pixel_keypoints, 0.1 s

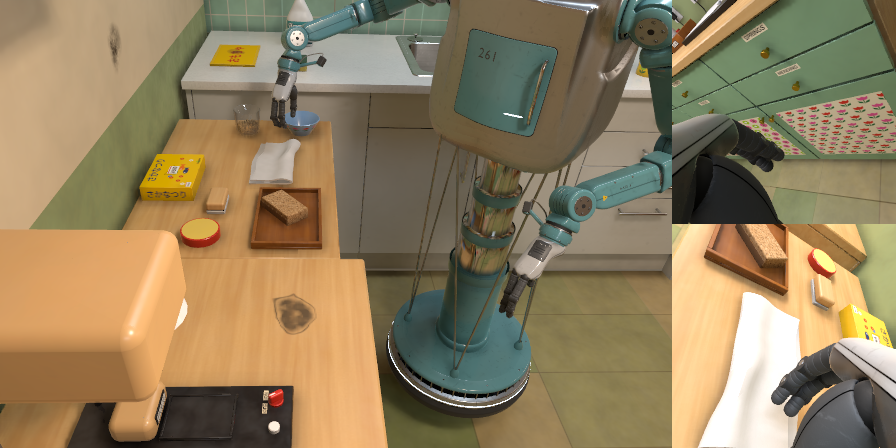R -143 -311 1515, 5 72 70, -47 63 -62, 45, tips 15 17 124, 24 77 125, 6 77 125. L 392 153 1101, -3 82 57, 68 -40 61, 96, tips 15 12 123, 21 -106 124, 4 -106 125. Camera 1519, 3 -82 -58

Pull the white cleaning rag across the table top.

R448285503459330505446350500t500500500i500500500m500500500 L694539500
